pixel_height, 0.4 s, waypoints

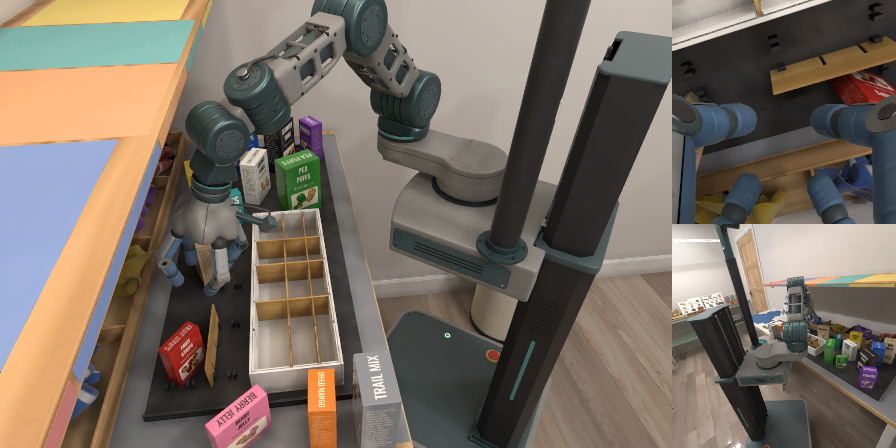R -235 562 588, -25 97 -6, -78 -24 -58, 60, tips 0 -40 158, 39 0 157, 0 39 157, -38 0 158. Base. Camera 704, -1 62 79, 100 1 0

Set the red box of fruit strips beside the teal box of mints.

R176316133497536504484t500509498i488500497m500487497r512500497 B500500500
